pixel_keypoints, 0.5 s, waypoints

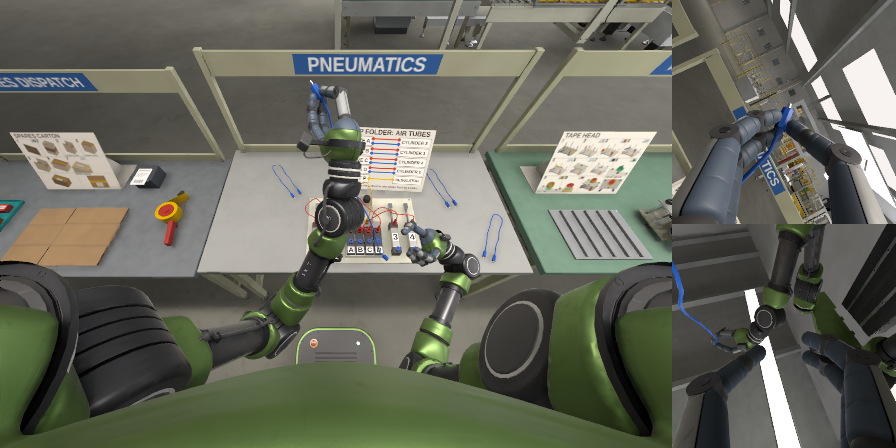R 187 46 564, -77 -9 -63, 25 87 -43, 39, tips 0 -29 145, 12 28 147, -12 27 146. L -28 -247 437, -32 -91 27, 52 -41 -75, 2, tips 0 10 144, 12 -11 147, -12 -8 146. Base. Head 0 60. Camera 937, 0 -50 -87

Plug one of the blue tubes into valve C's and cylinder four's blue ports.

R605553528578536533590572529t500500500i500500500m500500500 L505385499487305502483316492t500485492i500515493m500511495 B500500500
